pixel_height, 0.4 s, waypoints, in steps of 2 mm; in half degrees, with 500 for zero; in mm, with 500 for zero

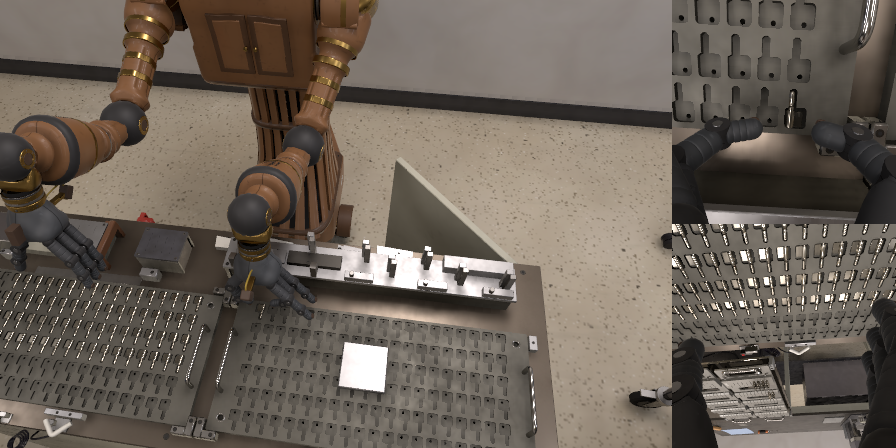R -532 776 416, -4 94 -34, 99 -1 -13, 126, tips 0 -75 145, 23 74 147, 0 74 147, -23 74 147. L -169 914 401, -1 95 -31, -99 4 16, 35, tips 0 30 130, 23 -102 129, 0 -23 131, -23 -99 132. Camera 1758, -2 84 55, 100 2 0

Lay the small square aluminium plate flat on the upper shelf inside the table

R056267491 L296320434499499502563t500533515i500500500m500464516r500497497
